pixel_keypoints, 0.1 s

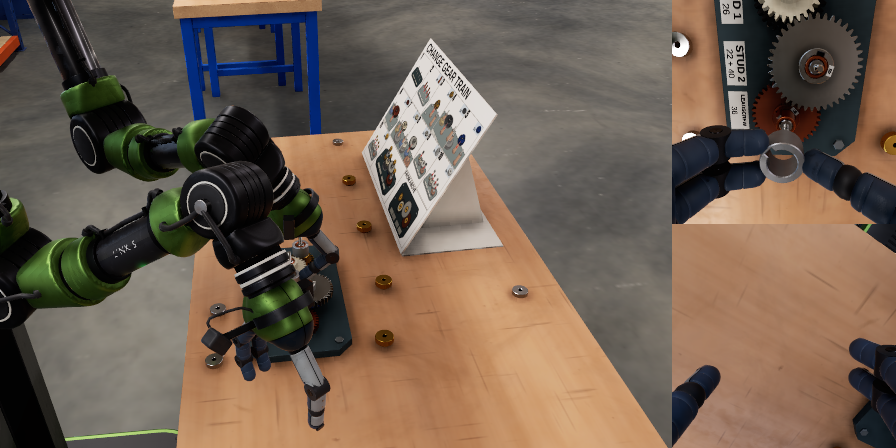R -59 190 767, 3 85 53, -67 -38 64, 92, tips 0 -55 146, 12 54 147, -12 54 147. L -66 84 982, -1 84 54, 100 -1 4, 20, tips 0 19 129, 12 -18 130, -12 -18 130. Base. Camera 698, -2 -85 -53

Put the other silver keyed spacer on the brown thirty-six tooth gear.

R440622500478783502420708499t500500500i500501500m500500500 L453490504463592503446592503t500493497i500507496m500506497 B500500500
